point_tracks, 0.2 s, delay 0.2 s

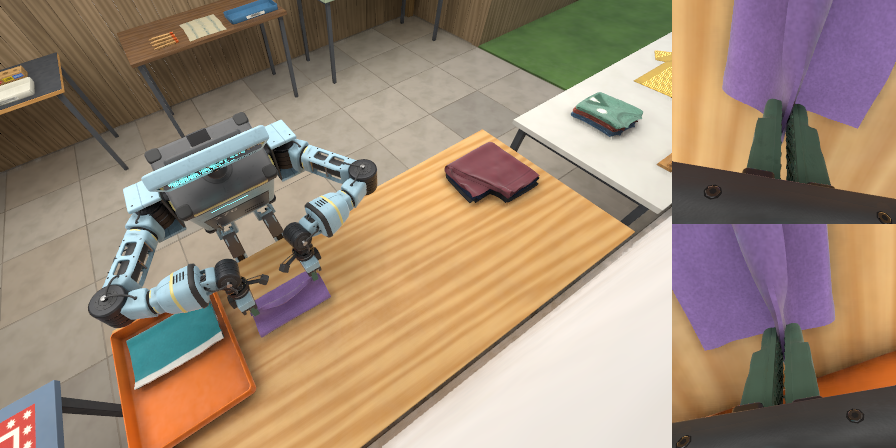R -274 294 1037, 20 70 68, 49 53 -69, 4. L -79 185 1093, 20 71 68, -49 -53 69, 6. Base. Camera 1874, -8 -56 -82
0: (239.2, 290.3, 0.955)
1: (252.8, 307.3, 1.045)
2: (255.0, 312.5, 1.029)
10: (304.0, 253.4, 1.011)
11: (311.3, 272.6, 1.102)
12: (314.6, 277.3, 1.084)
base: (0.000, 0.000, 0.000)

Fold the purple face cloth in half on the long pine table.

0: (237.7, 282.7, 1.005)
1: (253.1, 305.1, 1.076)
2: (254.4, 308.5, 1.059)
10: (299.9, 248.3, 1.061)
11: (310.1, 271.1, 1.135)
12: (313.0, 274.9, 1.113)
